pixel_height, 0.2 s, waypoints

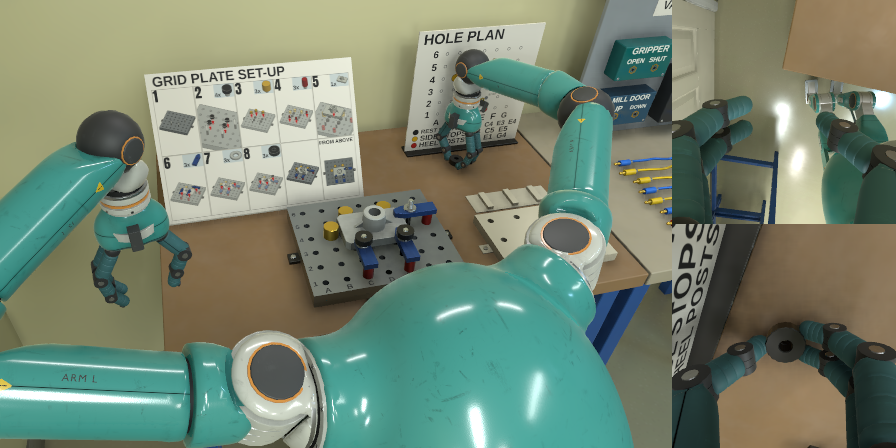R 311 774 1155, 1 100 -1, 70 -1 -71, 24, tips 0 -21 145, 12 20 146, -12 19 146. L -245 599 560, 0 100 0, 92 0 40, 54, tips 0 36 145, 12 -34 146, -12 -35 146. Base. Camera 787, 2 65 76, 100 -3 0

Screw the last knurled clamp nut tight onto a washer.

R454155021500500500485t500521492i500483494m500484494 L146284187499500500501t500501500i500500500m500499500 B499500500
